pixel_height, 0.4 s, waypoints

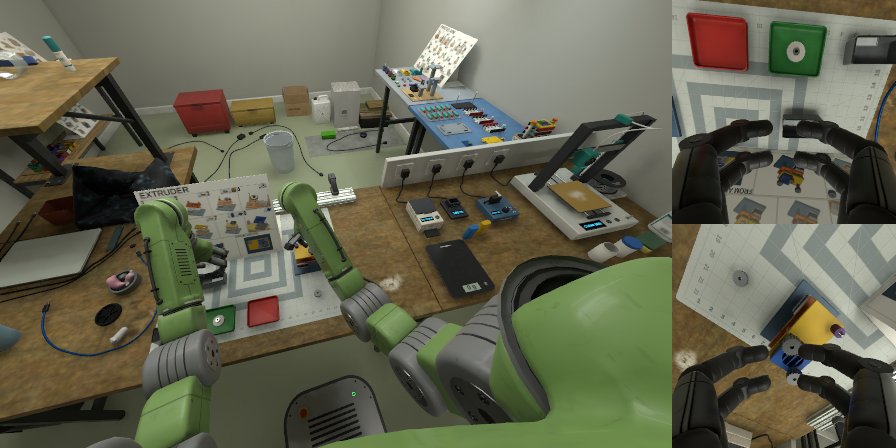R -70 643 427, 9 99 11, -80 1 60, 28, tips 18 -22 131, 18 22 131, -18 22 130, -18 -22 131. L -385 639 333, 0 100 0, -96 0 -28, 22, tips 18 19 131, 18 -19 130, -18 -19 130, -18 18 130. Base. Camera 776, 0 78 63, 100 0 0

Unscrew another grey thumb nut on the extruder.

R314242131501520501499t500500500i500500500m500501500r500501500 L209270137500500500501t500500499i500500500m500500500r500500500 B500500500
